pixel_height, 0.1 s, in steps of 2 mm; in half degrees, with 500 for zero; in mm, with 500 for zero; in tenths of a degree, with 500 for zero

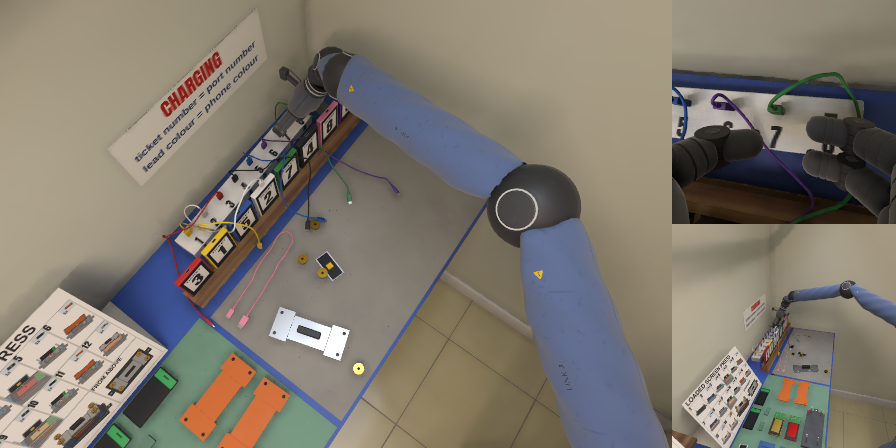R -115 974 655, -43 90 9, 52 16 84, 32, tips 0 -28 159, 15 26 160, -15 26 160. Base. Camera 1880, 1 94 35, 100 -1 0

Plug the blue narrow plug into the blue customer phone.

R290116460500500500501t500500500i500501500m500500500 B500500500
